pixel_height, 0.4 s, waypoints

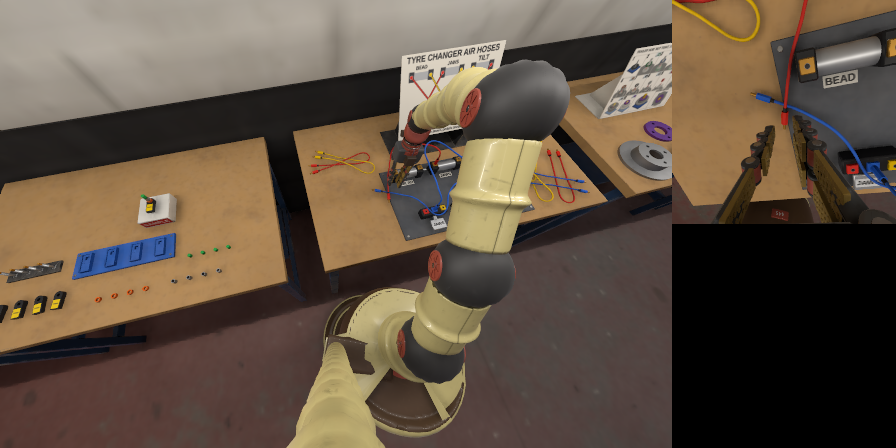R 239 755 537, -7 99 -11, 99 8 8, 25. Base. Camera 867, 0 91 42, 100 0 0

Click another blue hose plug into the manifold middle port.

R393181109499502500500 B500500500
